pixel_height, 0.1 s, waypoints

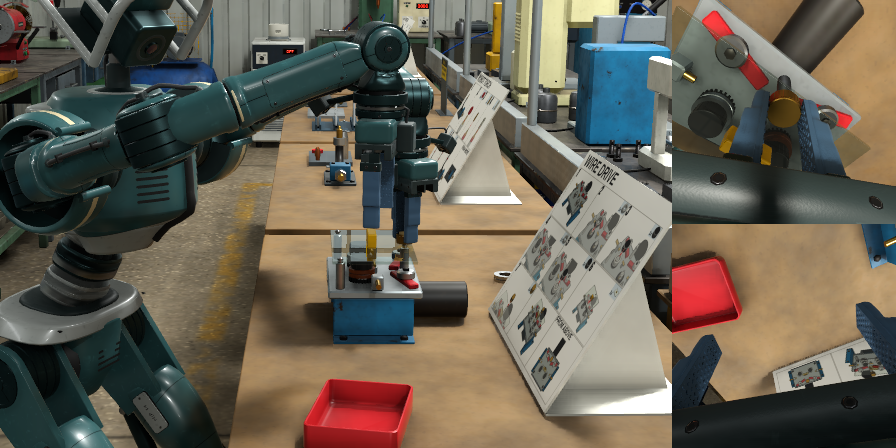R 58 317 1422, 0 100 0, 19 0 98, 110. L 110 414 1685, 0 100 0, 45 0 -90, 25. Base. Camera 554, 0 23 97, 100 -1 0

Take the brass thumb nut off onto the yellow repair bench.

R378208236 L404228146500394500475 B500500500
